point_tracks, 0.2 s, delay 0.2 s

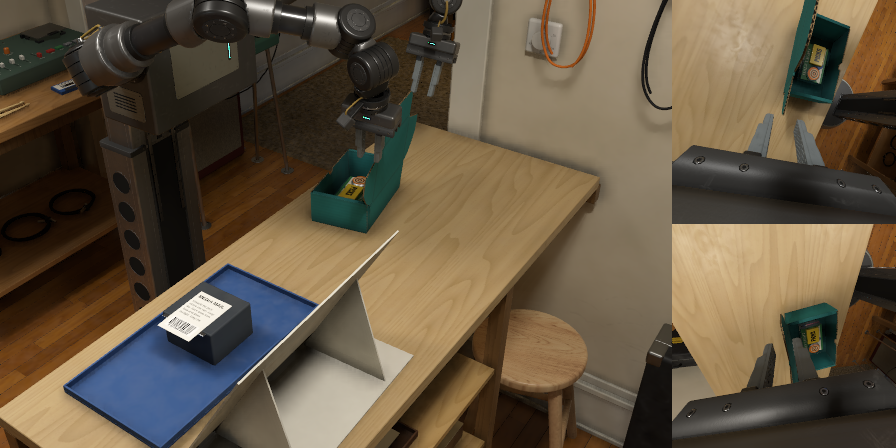R 68 -144 1624, 0 70 71, -91 -29 29, 26. L 202 -314 1868, -21 93 30, -91 -30 28, 30. Base. Camera 1879, -1 -83 -56
0: (370.5, 104.1, 1.539)
1: (379.0, 155.0, 1.618)
2: (358.1, 149.0, 1.631)
10: (434.8, 36.6, 1.832)
11: (411.8, 85.4, 1.875)
12: (432.0, 90.9, 1.861)
base: (0.000, 0.000, 0.000)

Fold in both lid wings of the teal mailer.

0: (370.9, 108.1, 1.524)
1: (379.6, 159.6, 1.602)
2: (358.8, 153.3, 1.616)
10: (440.0, 40.1, 1.814)
11: (416.2, 89.1, 1.858)
12: (436.5, 94.9, 1.843)
base: (-0.011, 0.000, 0.041)
